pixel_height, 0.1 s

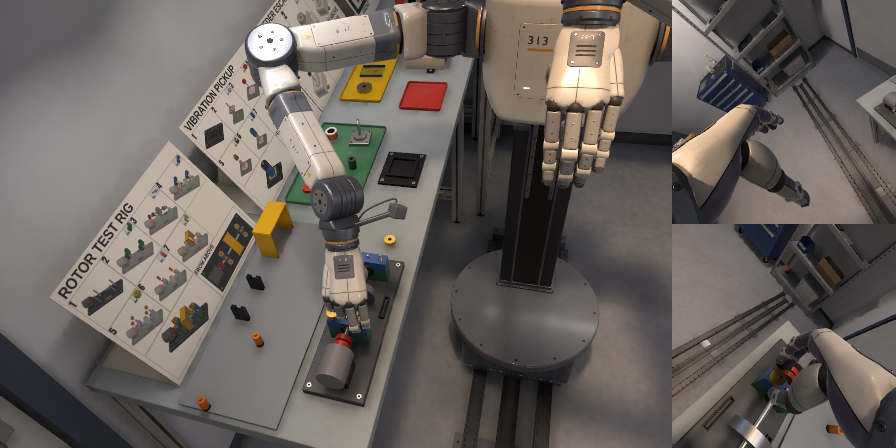R -91 842 560, 0 100 1, -2 1 -100, 33, tips 15 22 124, 24 71 125, 7 70 125, -10 40 66, -21 39 59. L 200 461 525, 0 100 0, 30 0 95, 96, tips 15 12 123, 21 -106 124, 4 -106 125, -13 -107 122, -28 -104 102. Base. Camera 948, -12 73 68, 99 16 0

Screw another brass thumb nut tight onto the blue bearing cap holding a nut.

R359311106499471499501t500500500i500501500m500501500r500500500l501501500 L556143487 B500500500
